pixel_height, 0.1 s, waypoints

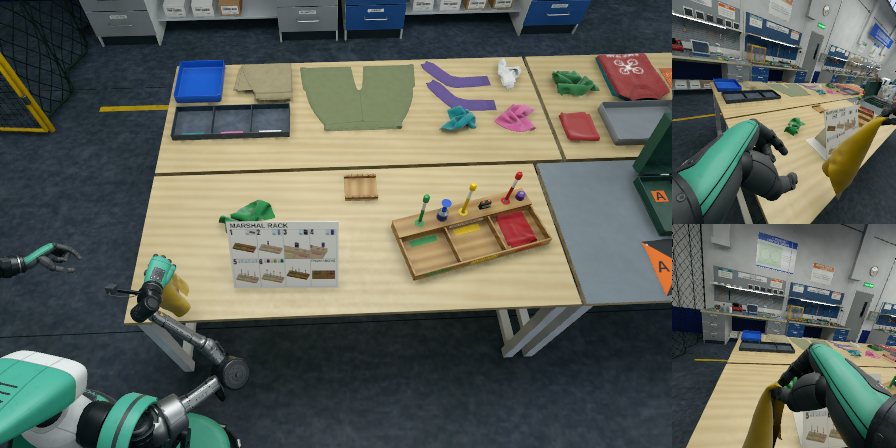R -567 1309 679, -36 77 53, 37 -41 84, 0, tips 14 38 125, 17 51 126, 6 45 63, -10 43 56, -22 42 50. L -854 1357 706, 76 63 -12, -24 11 -96, 17, tips 15 -25 124, 15 -69 126, 6 -43 74, -10 -41 66, -21 -39 59. Base. Camera 1725, 0 84 53, 100 0 0

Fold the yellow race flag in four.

R155263417500500501500t506540479i508462476m500500501r500500500l501499501 L074262368500500500501t500501500i500500500m500500500l500500500 B499508498
